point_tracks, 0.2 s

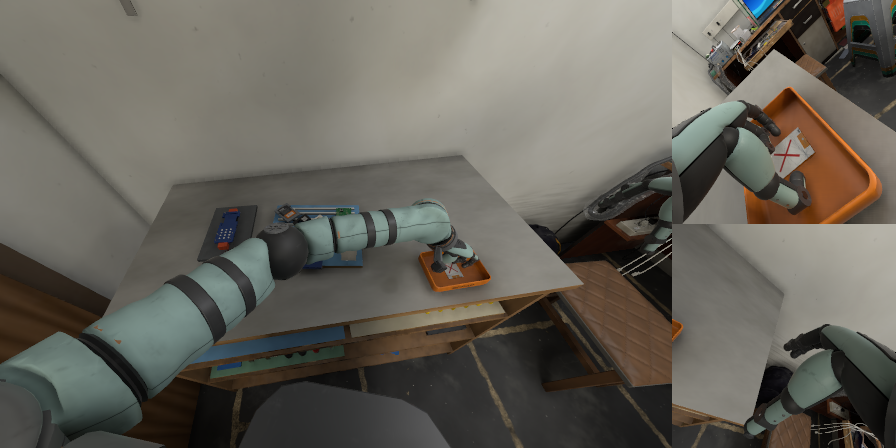R 487 -1 375, 2 66 75, 15 -75 65, 81, tips 13 -10 103, 18 89 104, 3 90 105. L 290 115 562, 7 72 69, -99 15 -6, 32, tips 13 -9 92, 13 -70 92, 5 -37 61. Base. Head 8 41. Camera 509, -2 -66 -75
0: (716.5, 160.5, 0.284)
1: (648.7, 247.3, 0.342)
2: (606.6, 202.0, 0.407)
3: (0.013, -0.010, 0.103)
4: (0.018, 0.089, 0.104)
5: (0.003, 0.090, 0.105)
10: (466.8, 236.0, 0.480)
11: (440.6, 270.3, 0.561)
12: (460.5, 267.0, 0.564)
13: (0.013, -0.009, 0.092)
14: (0.013, -0.070, 0.092)
15: (0.005, -0.037, 0.061)
base: (0.000, 0.000, 0.000)
head: (0.148, 0.718)

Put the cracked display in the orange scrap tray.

0: (716.4, 160.6, 0.284)
1: (648.7, 247.3, 0.342)
2: (606.7, 202.0, 0.407)
10: (467.3, 234.6, 0.476)
11: (440.9, 269.3, 0.557)
12: (461.0, 266.0, 0.561)
13: (0.013, -0.008, 0.092)
15: (0.005, -0.037, 0.062)
